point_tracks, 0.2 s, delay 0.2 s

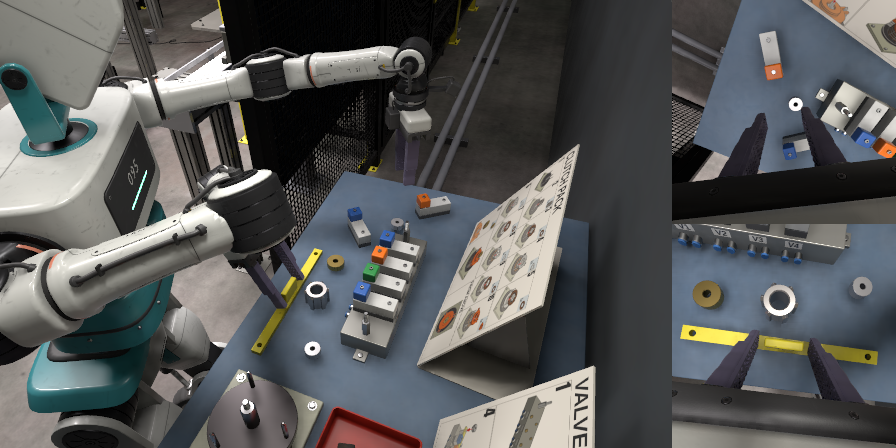R -97 132 938, 43 77 47, -39 63 -67, 68. L 153 -116 1021, 4 74 67, 21 65 -73, 48. Base. Camera 1606, -4 -74 -67
0: (257.8, 243.4, 0.881)
1: (297.0, 272.3, 0.967)
2: (277.4, 303.3, 0.908)
10: (407.2, 123.4, 0.940)
11: (408.7, 179.9, 0.996)
12: (399.0, 162.6, 1.046)
base: (0.000, 0.000, 0.000)

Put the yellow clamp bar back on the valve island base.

0: (257.8, 243.2, 0.880)
1: (294.1, 276.7, 0.957)
2: (280.8, 297.8, 0.918)
10: (407.2, 123.3, 0.940)
11: (408.7, 179.8, 0.997)
12: (399.0, 162.5, 1.046)
